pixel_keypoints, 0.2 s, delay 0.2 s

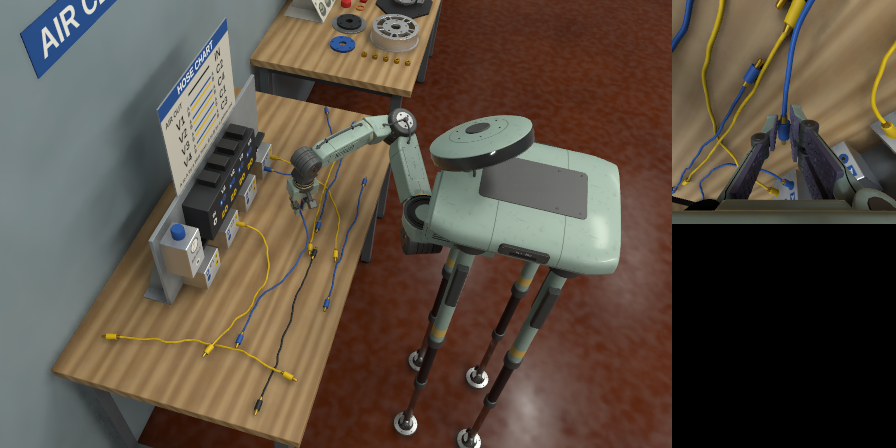R -117 -56 1924, -13 48 87, -90 31 -31, 15. Base. Camera 1528, 4 -64 -76

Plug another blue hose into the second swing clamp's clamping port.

R464452490461481488457486489 B500500500
